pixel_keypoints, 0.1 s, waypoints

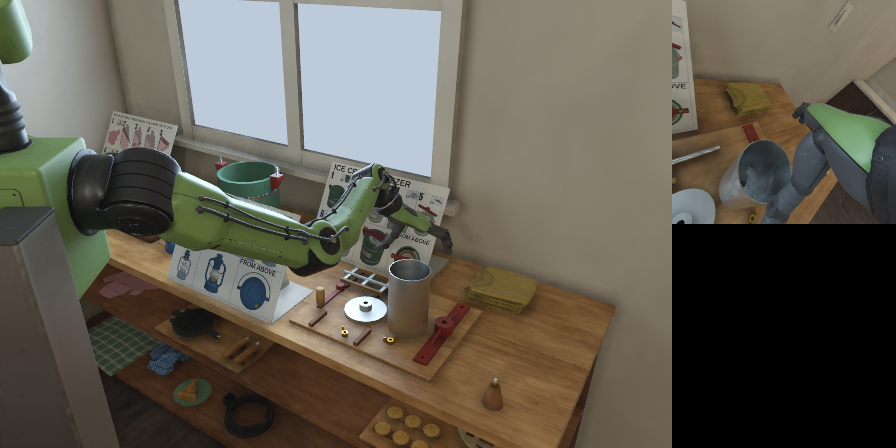R 185 68 1353, 2 89 45, 100 -3 2, 96, tips 15 -36 106, 21 130 107, 4 130 108, -13 131 105. Base. Camera 918, -2 -89 -46

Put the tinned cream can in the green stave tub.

R577478502551545502598543503t500500500i500501501m500500500r500500500
